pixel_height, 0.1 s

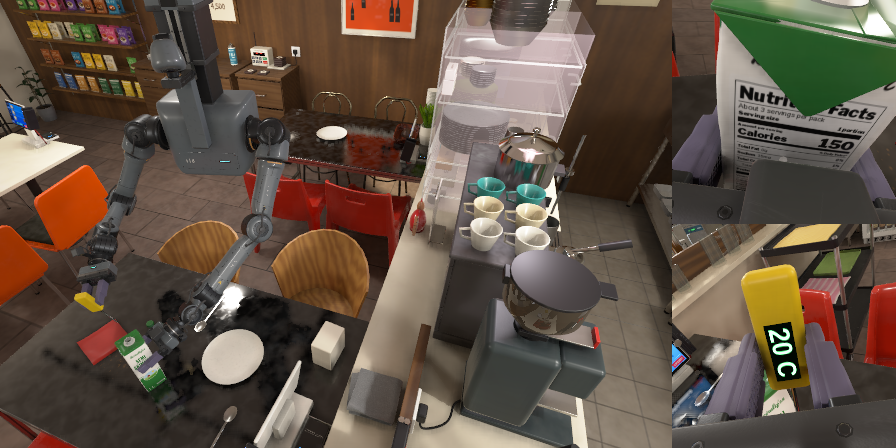R -748 874 724, 20 20 -96, -98 13 -18, 33. L -660 1083 657, -68 26 -68, -71 0 71, 72. Base. Camera 1212, -2 63 77, 100 3 0

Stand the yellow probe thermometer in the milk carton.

R092297367486491504494 L137359129500500500495 B500500500
